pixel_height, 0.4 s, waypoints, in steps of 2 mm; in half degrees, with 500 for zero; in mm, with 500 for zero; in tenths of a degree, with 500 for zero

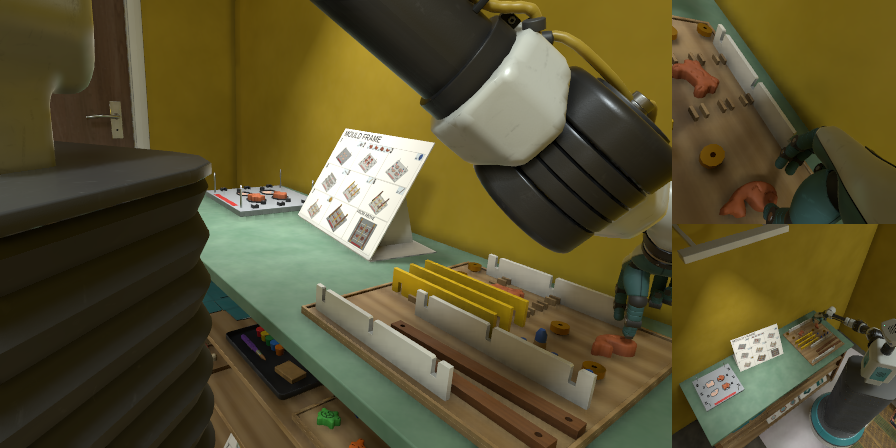R 443 291 586, 0 100 0, 47 0 88, 40, tips 15 19 124, 24 74 126, 7 74 125, -10 40 66, -21 39 59. Base. Camera 1126, 1 27 96, 100 -5 0

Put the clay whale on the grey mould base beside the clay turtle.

R626325413500500500499t500500500i500500500m500500500r500500500l500500500 B500500500
